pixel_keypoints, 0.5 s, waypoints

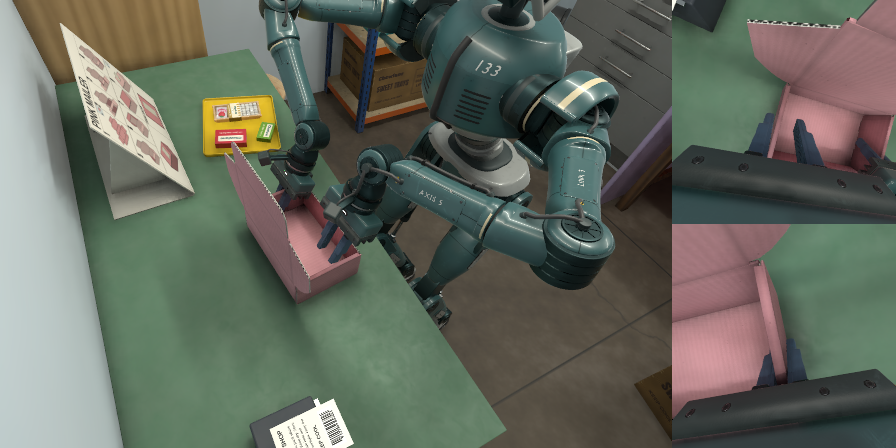R -142 -40 1030, -43 72 54, -54 -69 48, 9. L -13 50 815, -41 71 58, -58 -69 44, 28. Base. Camera 823, 7 -61 -79

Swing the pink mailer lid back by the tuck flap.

R460418504443480506439472502 L517474438483522459502549470
